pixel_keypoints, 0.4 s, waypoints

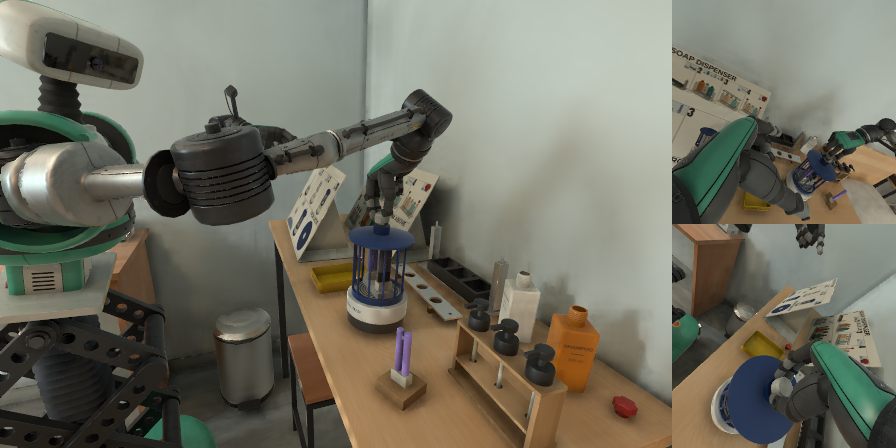R 90 -17 689, -1 95 31, -35 -29 89, 21, tips 17 28 124, 24 62 125, 6 66 125, -10 41 56, -22 41 51. L -136 -194 878, 46 60 -66, -87 17 -46, 72, tips 15 12 123, 15 -106 124, 6 -44 74, -10 -40 67, -21 -39 60. Camera 442, 0 -95 -31

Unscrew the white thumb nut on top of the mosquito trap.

R546395500547487510540483490t497513496i499495498m499493497r499501499l500500500 L431357500431388502462384498t500500500i500500500m500500500r500500500l500500501
